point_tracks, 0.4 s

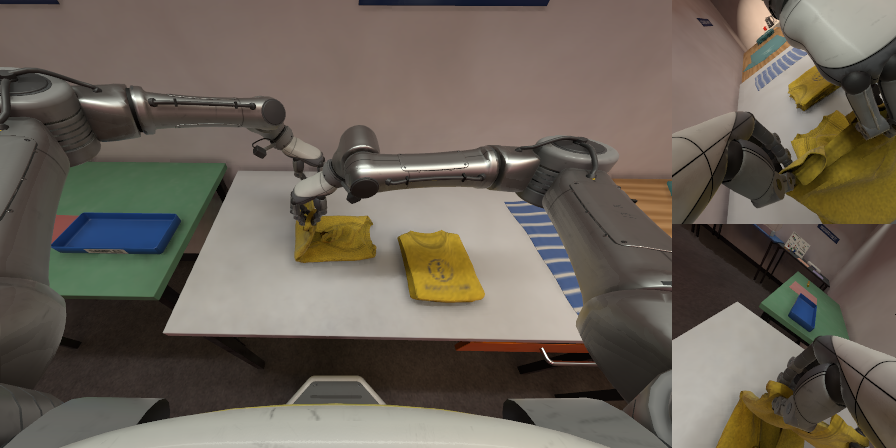R -66 -8 605, -1 63 77, -100 -5 3, 0, tips 18 46 132, 25 62 135, 6 63 135, -11 58 131. L -74 -117 694, 0 64 77, -100 3 -2, 0, tips 18 -46 132, 25 -62 135, 7 -62 134, -11 -59 132. Base. Head 0 50. Camera 1460, 0 -64 -77
0: (306.1, 185.3, 0.512)
1: (313.9, 220.1, 0.604)
2: (306.1, 219.7, 0.605)
3: (0.018, 0.046, 0.132)
4: (0.025, 0.062, 0.135)
5: (0.006, 0.063, 0.135)
6: (-0.011, 0.058, 0.131)
10: (306.7, 149.0, 0.602)
11: (307.2, 184.4, 0.694)
12: (313.8, 184.2, 0.695)
13: (0.018, -0.046, 0.132)
14: (0.025, -0.062, 0.135)
15: (0.007, -0.062, 0.134)
16: (-0.011, -0.059, 0.132)
base: (0.000, 0.000, 0.000)
head: (0.001, 0.874)

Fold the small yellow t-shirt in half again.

0: (331.5, 188.9, 0.526)
1: (334.4, 222.6, 0.619)
2: (327.0, 222.1, 0.619)
3: (0.019, 0.058, 0.127)
4: (0.024, 0.054, 0.131)
5: (0.006, 0.057, 0.132)
10: (327.8, 153.1, 0.616)
11: (325.6, 187.2, 0.708)
12: (332.1, 187.0, 0.709)
13: (0.019, -0.058, 0.127)
14: (0.023, -0.053, 0.132)
15: (0.007, -0.058, 0.133)
16: (-0.011, -0.060, 0.132)
